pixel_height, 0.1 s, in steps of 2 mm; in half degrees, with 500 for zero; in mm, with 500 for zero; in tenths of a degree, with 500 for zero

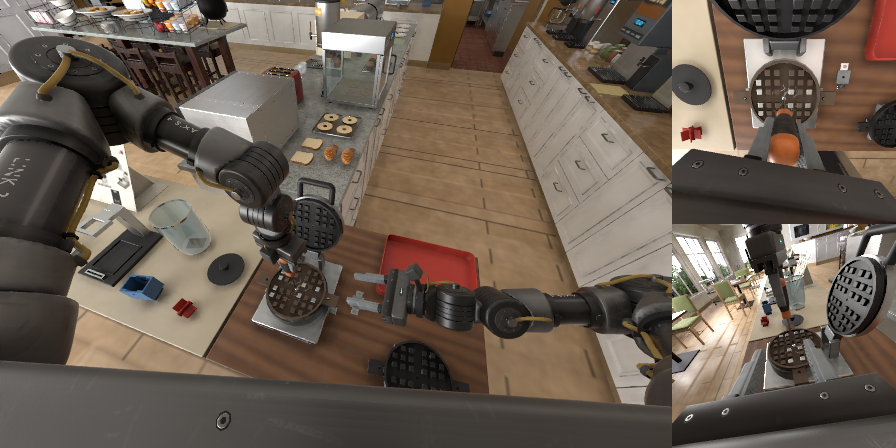R 48 515 214, -91 28 30, 31 0 95, 54. L -124 509 280, 0 100 2, 86 1 -51, 29. Base. Camera 1612, 0 78 63, 100 0 0

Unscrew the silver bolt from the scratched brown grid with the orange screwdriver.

R355288549 L286262552500564500471
